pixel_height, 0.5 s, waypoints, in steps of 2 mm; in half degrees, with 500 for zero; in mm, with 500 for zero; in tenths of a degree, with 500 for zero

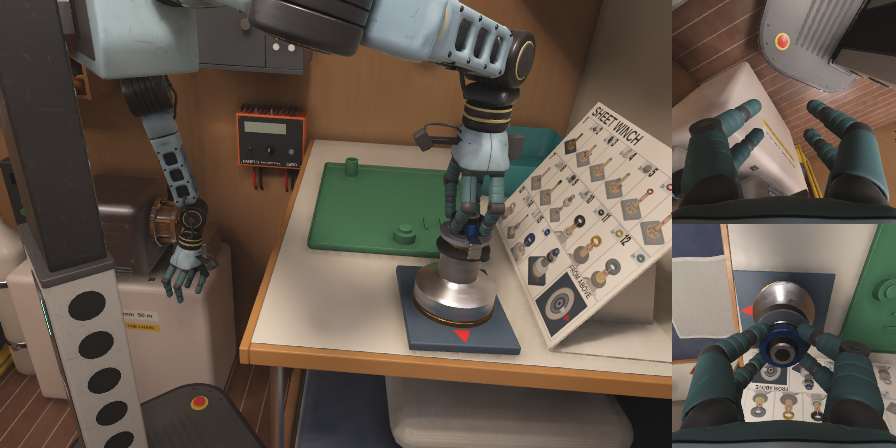R 203 314 626, 0 100 0, -3 0 100, 27, tips 21 -22 129, 19 21 130, -19 24 130, -19 -27 130. L -359 784 1061, -17 98 -11, -47 -17 -87, 46, tips 19 31 131, 19 -31 131, -19 -31 131, -19 31 131. Base. Camera 1358, 2 47 88, 100 -5 0

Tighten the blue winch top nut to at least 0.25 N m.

R466199536500499500557t498472502i500527501m500524500r500479500 L183290287500500500501t500500500i500500501m500500501r500500501 B500500500
